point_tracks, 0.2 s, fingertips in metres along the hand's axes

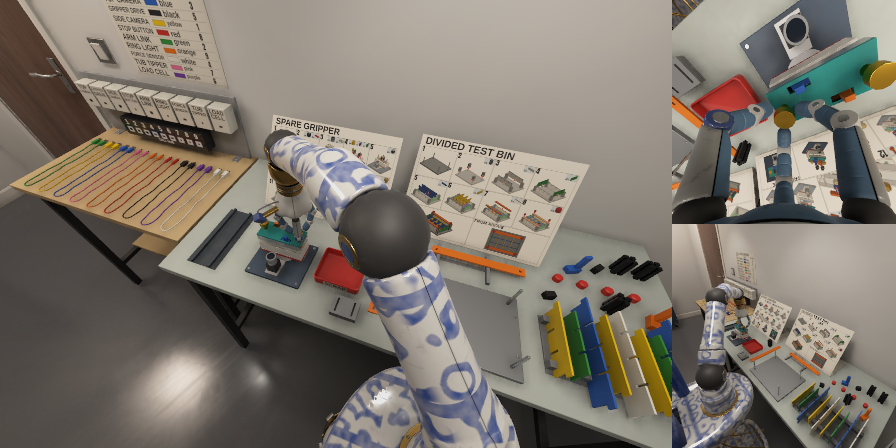R -101 19 719, 1 66 75, -20 -73 65, 31, tips 0 -23 146, 20 11 147, -20 12 146. Base. Camera 1477, 0 -67 -75
0: (291.2, 197.0, 0.629)
1: (298.1, 237.3, 0.703)
2: (296.0, 223.0, 0.736)
3 thumb: (0.000, -0.023, 0.146)
4 index: (0.020, 0.011, 0.147)
5 middle: (-0.020, 0.012, 0.146)
base: (0.000, 0.000, 0.000)

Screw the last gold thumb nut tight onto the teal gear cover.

0: (290.9, 196.9, 0.630)
1: (302.2, 235.9, 0.706)
2: (292.1, 224.4, 0.733)
3 thumb: (0.000, -0.024, 0.146)
4 index: (0.021, 0.012, 0.147)
5 middle: (-0.020, 0.011, 0.146)
